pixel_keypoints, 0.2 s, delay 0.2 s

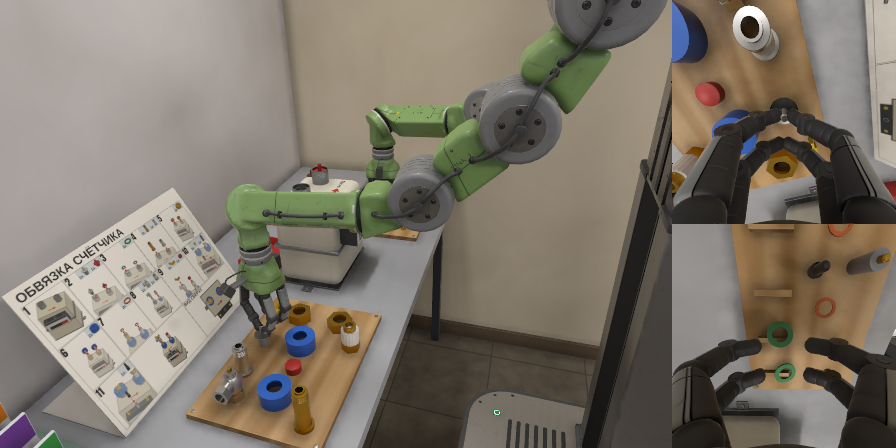R 139 -51 1413, 6 90 43, 95 9 -31, 42, tips 18 -29 131, 18 29 131, -18 29 131, -18 -29 131. L -135 194 969, 7 88 47, -75 -26 60, 3, tips 18 9 147, 18 -10 146, -18 -5 146, -18 5 145. Base. Camera 1370, -7 -88 -46

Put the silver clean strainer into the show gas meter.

R546414500535471501559474499t500499500i500500500m500500500r500500500 L422533487428608486434613490t500485493i500522489m500518490r500483490 B500500500
